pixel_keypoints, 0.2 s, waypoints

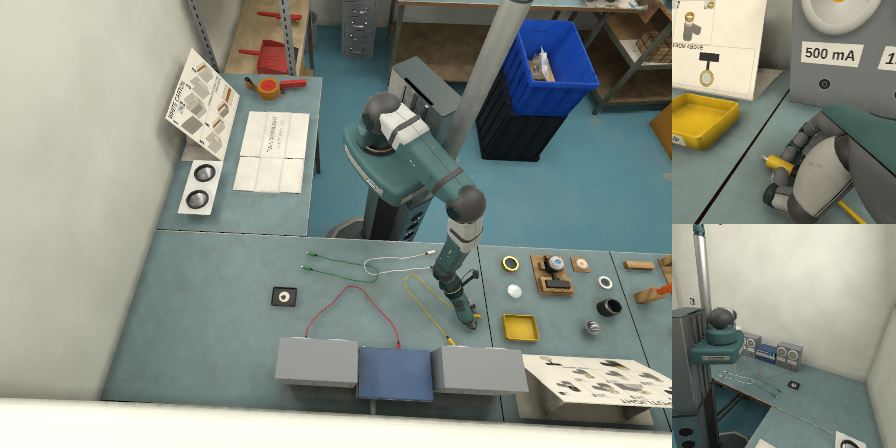R 502 337 1263, 64 40 66, -7 88 -47, 2, tips 19 33 105, 19 57 106, 6 44 72. Base. Camera 1267, 1 -47 -88

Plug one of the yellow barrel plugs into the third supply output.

R625623486639633485638638489t500511496i502489494m500500495 B500500500
